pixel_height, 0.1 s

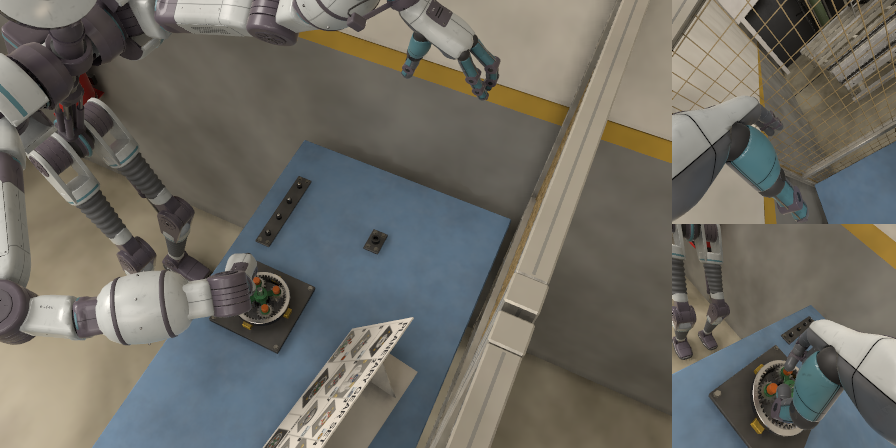R -236 1355 687, 0 100 0, 10 -1 99, 13, tips 24 34 133, 26 82 135, 9 54 92. L 188 792 820, 15 98 10, -90 10 43, 119, tips 21 14 152, 30 -130 154, 6 -130 154. Camera 1458, -1 84 54, 100 1 0

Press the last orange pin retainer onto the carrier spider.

R244287130500517500511t500492501i499509500m500500501 L444078665
